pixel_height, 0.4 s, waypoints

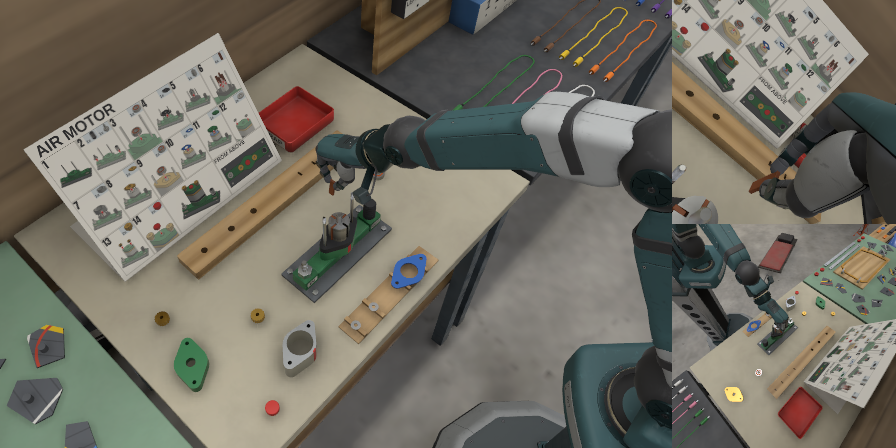R -5 795 656, -9 99 10, -73 -13 67, 0, tips 15 36 124, 16 58 125, 7 45 64. Base. Camera 964, 0 82 58, 100 0 0

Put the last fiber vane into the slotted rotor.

R347199182499498503499t501505498i500495499m500500500
